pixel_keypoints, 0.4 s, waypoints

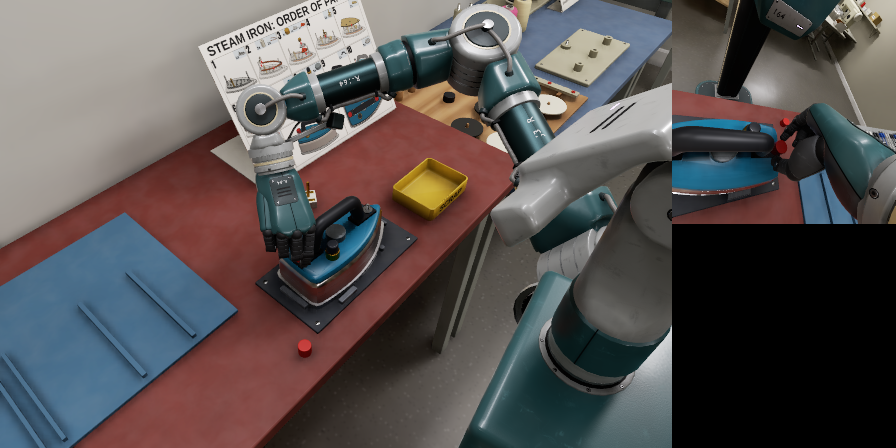R -57 42 790, 0 69 73, 32 69 -65, 14, tips 15 26 124, 15 68 125, 7 43 74, -10 40 66, -21 39 60. Base. Camera 707, 0 -69 -72

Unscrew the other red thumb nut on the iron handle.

R460456500461529497466548503t500504500i500493500m500500500l499500499 B500500500
